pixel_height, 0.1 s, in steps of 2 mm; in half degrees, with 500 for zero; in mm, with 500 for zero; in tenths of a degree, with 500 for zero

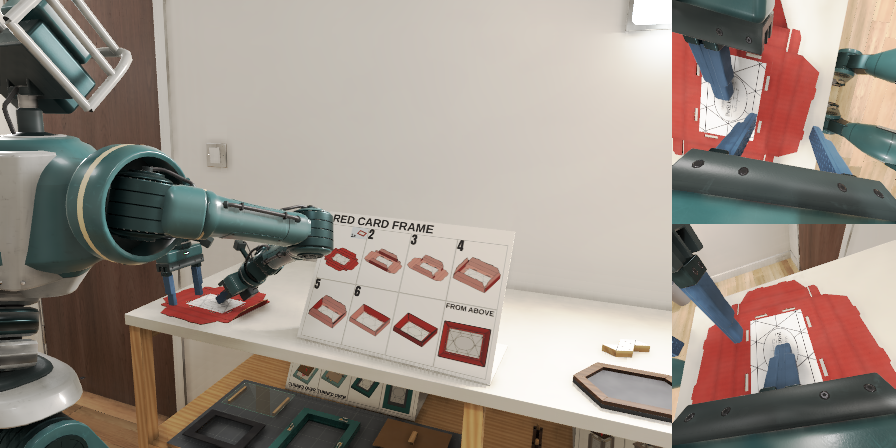R -294 471 1262, -66 63 41, 52 -1 86, 0. L -367 440 1197, 12 99 -7, -51 0 -86, 74. Base. Camera 1287, 0 21 98, 100 -1 0

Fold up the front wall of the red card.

R221302402498499498500 L186302415509500512500 B500500500
